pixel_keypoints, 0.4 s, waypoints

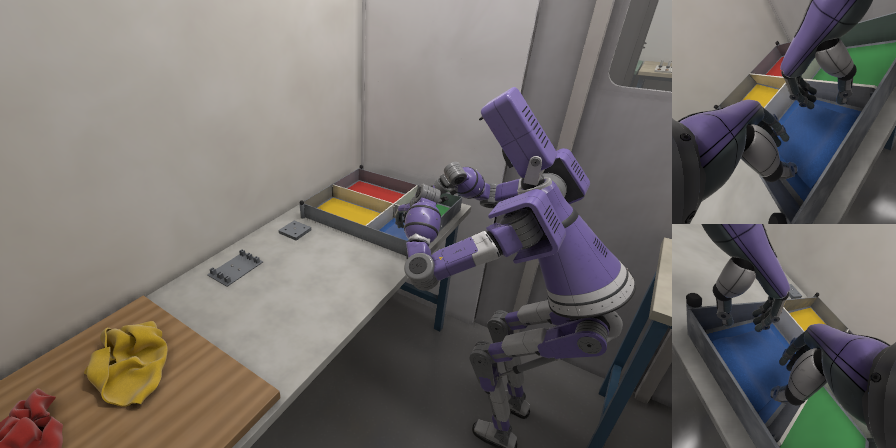R 352 -31 1701, 0 85 53, -98 -11 17, 36, tips 15 21 124, 21 73 125, 4 72 125, -13 72 122. L 286 13 1627, 1 84 54, 46 48 -75, 36, tips 15 -21 124, 21 -72 125, 4 -72 125, -13 -72 122. Base. Camera 1760, -2 -85 -52

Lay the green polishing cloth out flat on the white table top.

R590435487594476487577474488t500499500i500500500m500500500r500500500 L576451485578498483568485489t500500500i499500499m500500500r500499500 B500500500
